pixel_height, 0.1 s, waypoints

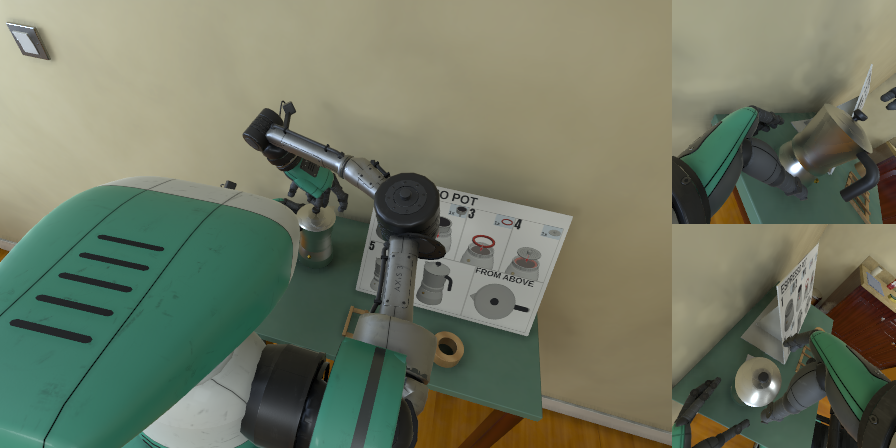R -15 650 672, -2 99 15, 97 6 -22, 96, tips 15 -12 123, 24 105 124, 7 106 125, -10 40 66, -21 39 59. L -63 810 728, 77 26 -58, -61 1 -79, 96, tips 15 13 123, 21 -104 125, 4 -106 125, -12 -107 122, -27 -102 104. Base. Camera 876, 3 74 68, 100 -4 0

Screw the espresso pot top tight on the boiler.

R318206249517500503500t499500500i500500500m500500501r500500500l500500500 L282210093500500500500t500501500i500499500m500500500r499500500l499498499 B500500500
